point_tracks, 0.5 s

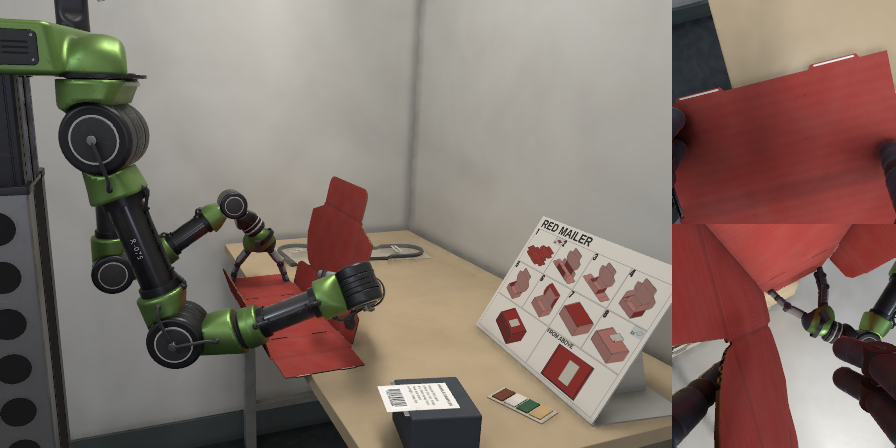R 2 136 1285, -45 0 89, -85 -30 -43, 65, tips 0 -42 146, 12 41 146, -12 41 147. L -217 150 1628, -5 90 43, 100 3 4, 126, tips 0 75 145, 12 -74 147, -12 -75 146. Base. Camera 553, 2 -97 -24
0: (362.1, 289.0, 1.178)
1: (352.0, 288.5, 1.304)
2: (319.5, 278.8, 1.267)
3: (0.000, -0.042, 0.146)
4: (0.012, 0.041, 0.146)
5: (-0.012, 0.041, 0.147)
10: (258.2, 238.1, 1.576)
11: (284.5, 276.2, 1.631)
12: (233.0, 274.9, 1.625)
13: (0.000, 0.075, 0.145)
14: (0.012, -0.074, 0.147)
15: (-0.012, -0.075, 0.146)
base: (0.000, 0.000, 0.000)

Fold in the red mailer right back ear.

0: (381.2, 293.5, 1.189)
1: (366.4, 294.8, 1.313)
2: (337.3, 279.3, 1.276)
10: (258.1, 242.8, 1.580)
11: (282.4, 280.6, 1.635)
12: (234.3, 279.6, 1.627)
13: (0.000, 0.064, 0.150)
14: (0.012, -0.073, 0.147)
15: (-0.012, -0.047, 0.153)
